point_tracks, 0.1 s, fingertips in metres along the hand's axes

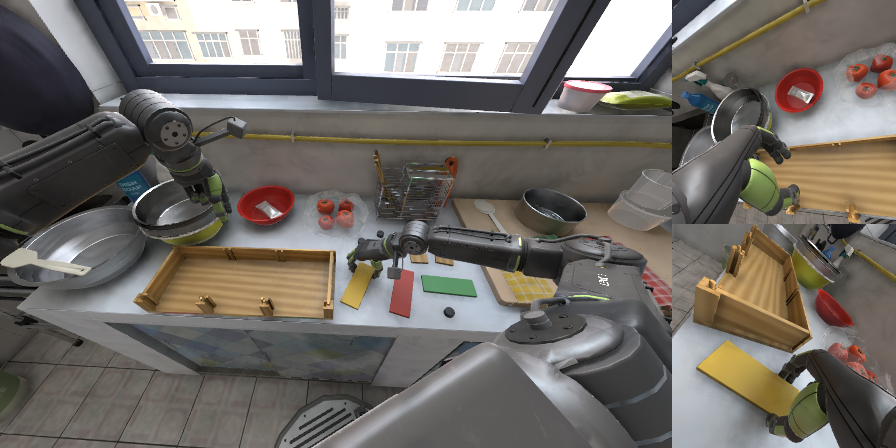R 87 147 695, -1 71 71, -90 -32 30, 51, tips 15 14 124, 24 80 125, 7 80 125, -10 42 56, -22 41 51. L -253 -25 505, 14 86 49, 39 40 -83, 37, tips 15 -21 124, 23 -72 125, 6 -73 125, -10 -40 66, -21 -39 60. Base. Head -25 45. Camera 611, 0 -71 -71
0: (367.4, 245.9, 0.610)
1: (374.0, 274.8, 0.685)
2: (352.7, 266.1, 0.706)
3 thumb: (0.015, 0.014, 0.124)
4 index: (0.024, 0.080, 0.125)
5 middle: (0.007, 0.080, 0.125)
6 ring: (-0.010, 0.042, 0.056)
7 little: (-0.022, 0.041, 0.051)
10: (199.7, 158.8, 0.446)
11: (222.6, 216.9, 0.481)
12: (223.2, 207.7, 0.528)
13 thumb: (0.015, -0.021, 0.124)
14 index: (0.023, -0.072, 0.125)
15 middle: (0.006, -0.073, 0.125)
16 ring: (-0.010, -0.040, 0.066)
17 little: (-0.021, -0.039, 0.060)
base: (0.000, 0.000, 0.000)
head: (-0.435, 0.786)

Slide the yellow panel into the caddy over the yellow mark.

0: (367.9, 246.8, 0.610)
1: (371.7, 274.4, 0.688)
2: (354.9, 267.4, 0.704)
3 thumb: (0.016, 0.024, 0.123)
4 index: (0.023, 0.075, 0.125)
5 middle: (0.007, 0.075, 0.124)
6 ring: (-0.010, 0.044, 0.056)
7 little: (-0.021, 0.042, 0.051)
10: (199.8, 158.8, 0.447)
11: (222.8, 216.9, 0.482)
12: (223.3, 207.7, 0.529)
14 index: (0.023, -0.073, 0.125)
16 ring: (-0.010, -0.040, 0.067)
